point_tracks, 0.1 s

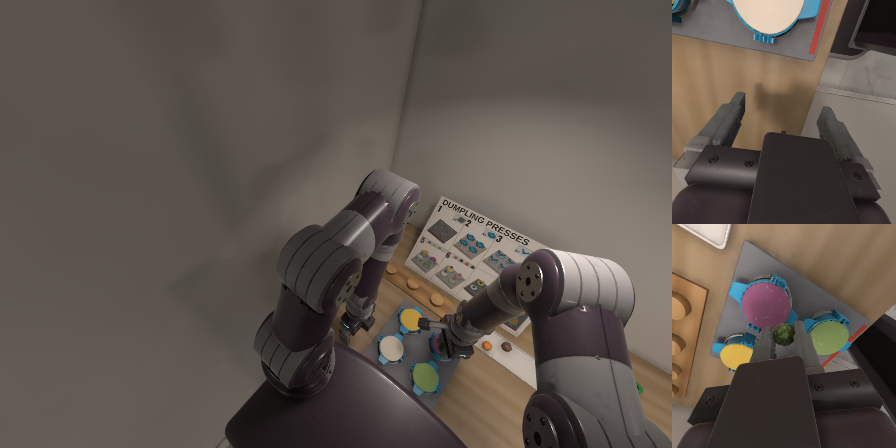R 304 348 735, 1 66 76, -3 76 -65, 27. L 61 310 785, 1 66 75, -67 56 -49, 94. Base. Camera 885, 0 -65 -76
0: (458.1, 332.1, 0.644)
1: (441.2, 337.9, 0.750)
2: (445.1, 355.7, 0.720)
10: (357.5, 309.7, 0.695)
11: (342.9, 341.1, 0.757)
12: (367.0, 312.6, 0.813)
base: (0.000, 0.000, 0.000)

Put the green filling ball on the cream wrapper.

0: (429.4, 328.5, 0.649)
1: (417.4, 335.2, 0.754)
2: (418.8, 351.9, 0.725)
10: (340.6, 299.5, 0.714)
11: (327.3, 330.5, 0.777)
12: (351.9, 303.3, 0.832)
